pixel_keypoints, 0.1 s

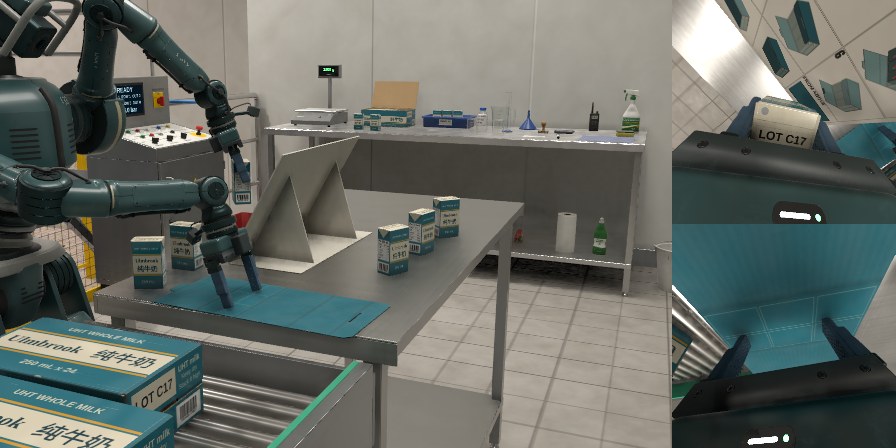R -186 136 1417, 30 95 10, 38 -22 90, 101. L -227 -120 1754, 33 90 30, 24 22 -94, 63. Base. Camera 471, 0 -97 -23

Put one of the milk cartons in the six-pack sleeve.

R386520498388620496419591500 L389357499409429502405422498 B500500500
